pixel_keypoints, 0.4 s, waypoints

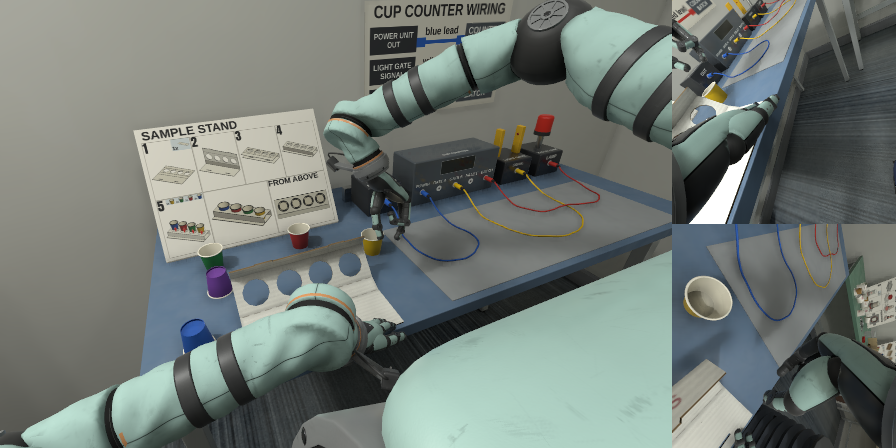R 98 19 609, -7 100 6, 94 4 35, 12, tips 13 22 104, 13 57 105, 5 36 63. L 55 223 498, 13 89 44, -41 45 -79, 25, tips 46 -87 62, 22 -120 81, 4 -129 86. Base. Camera 444, -4 -86 -51

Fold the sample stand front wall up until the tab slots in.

R566424546543512519561519513t500500500i500500500m501500500 L528628515531734518538711495t500500500i500500500m495510509
